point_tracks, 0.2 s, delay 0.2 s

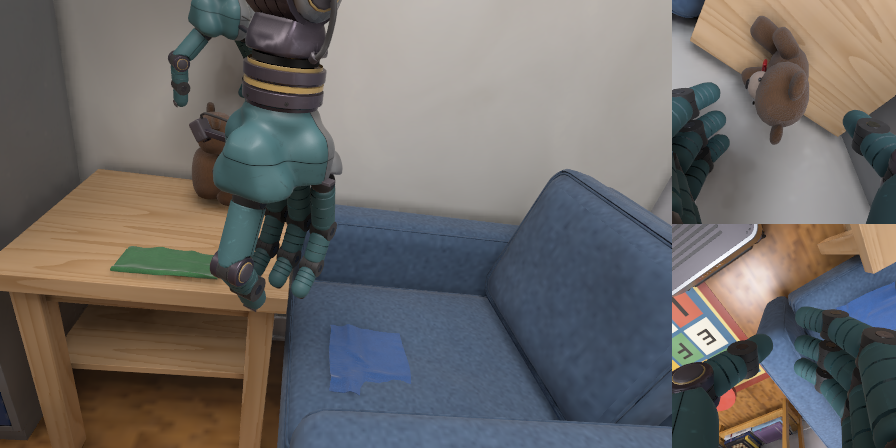R -90 73 550, -15 87 48, 44 -37 82, 26, tips 0 -29 232, 37 26 235, 0 26 234, -37 26 235. L -277 -306 987, -26 78 57, -75 21 -63, 149, tips 0 90 232, 37 -88 234, 0 -87 235, -37 -88 235. Camera 1128, 15 -87 -47
0: (273.4, 196.7, 0.493)
1: (256.1, 287.1, 0.531)
2: (276.3, 270.2, 0.569)
3: (0.000, -0.029, 0.232)
4: (0.037, 0.026, 0.235)
5: (0.000, 0.026, 0.234)
6: (-0.037, 0.026, 0.235)
10: (222.8, 41.3, 0.918)
11: (182.6, 94.2, 0.934)
12: (249.0, 92.8, 1.040)
13: (0.000, 0.090, 0.232)
14: (0.037, -0.088, 0.234)
15: (0.000, -0.087, 0.235)
16: (-0.037, -0.088, 0.235)

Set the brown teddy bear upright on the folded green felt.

0: (273.5, 196.8, 0.493)
1: (256.1, 287.2, 0.531)
2: (276.3, 270.2, 0.569)
5: (0.000, 0.025, 0.235)
6: (-0.037, 0.025, 0.235)
10: (224.2, 63.6, 0.947)
11: (185.0, 114.5, 0.962)
12: (248.9, 111.0, 1.070)
13: (0.000, 0.091, 0.232)
